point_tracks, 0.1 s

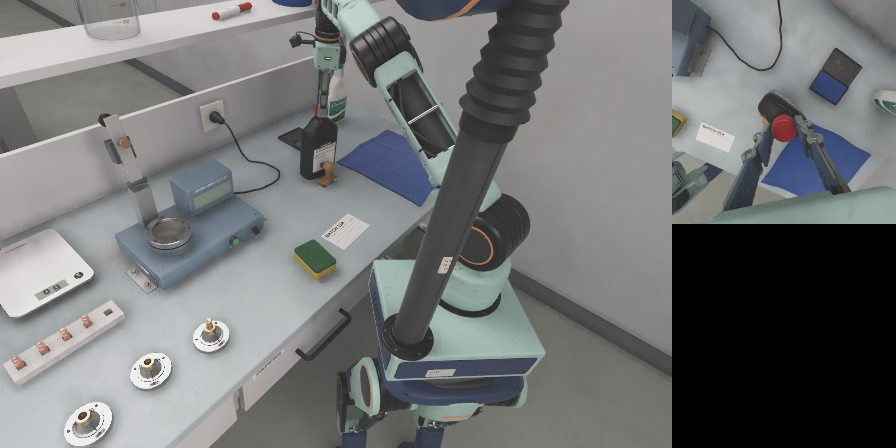R -40 -335 1141, -10 73 68, -11 -69 72, 38. Camera 743, 9 -74 -67
0: (324.2, 62.7, 1.060)
1: (321.6, 109.8, 1.120)
2: (320.0, 100.1, 1.162)

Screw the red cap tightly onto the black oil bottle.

0: (322.9, 68.2, 1.070)
1: (320.1, 113.9, 1.133)
2: (319.4, 105.8, 1.169)
